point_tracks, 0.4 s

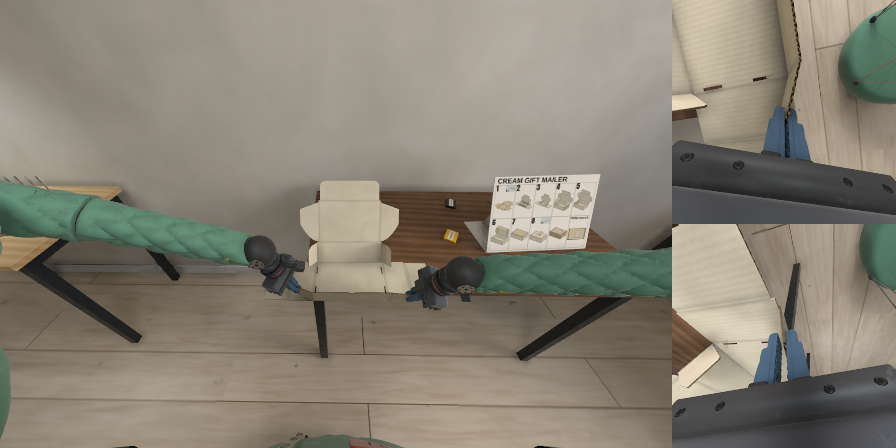R 236 229 711, -38 51 77, -7 82 -57, 8. L -128 208 723, 34 65 68, -38 76 -53, 2. Base. Head 0 41. Camera 699, 0 -75 -67
0: (437.1, 283.9, 0.618)
1: (408.9, 290.9, 0.719)
2: (410.0, 299.7, 0.703)
10: (275.9, 268.5, 0.641)
11: (293.7, 290.6, 0.717)
12: (296.9, 284.3, 0.729)
base: (0.000, 0.000, 0.000)
head: (0.000, 0.721)

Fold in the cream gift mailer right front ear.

0: (437.1, 283.9, 0.618)
1: (408.9, 290.7, 0.719)
2: (410.0, 299.9, 0.702)
10: (283.3, 260.1, 0.657)
11: (296.7, 285.4, 0.727)
12: (301.1, 280.8, 0.736)
base: (0.000, 0.000, -0.001)
